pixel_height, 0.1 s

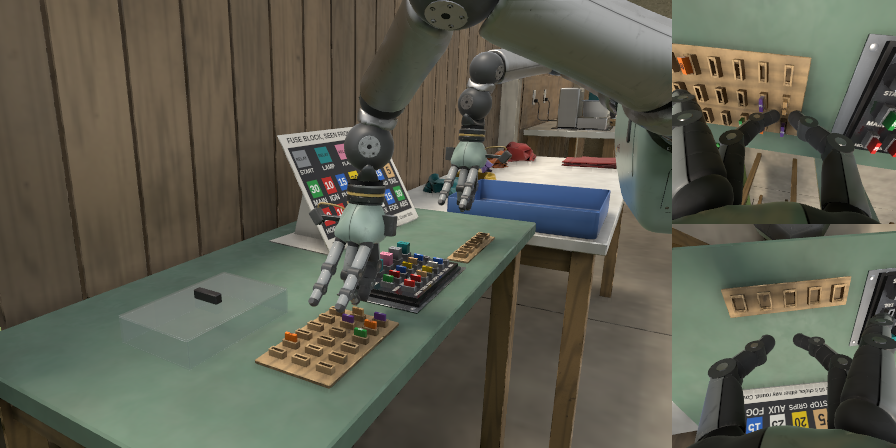R 305 272 1191, -6 99 -10, -52 -12 -84, 20, tips 0 -20 145, 23 96 135, 0 18 146, -23 103 129. L 35 321 769, -6 99 -10, 52 12 85, 9, tips 0 14 145, 23 -98 133, 0 -12 147, -23 -100 131. Base. Camera 373, 0 26 97, 100 1 0

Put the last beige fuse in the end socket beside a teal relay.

R464203101500500500501t500501499i500504496m500500500r500500500 L357302035500500501501t500500499i500497497m500500500r500498498 B500500500
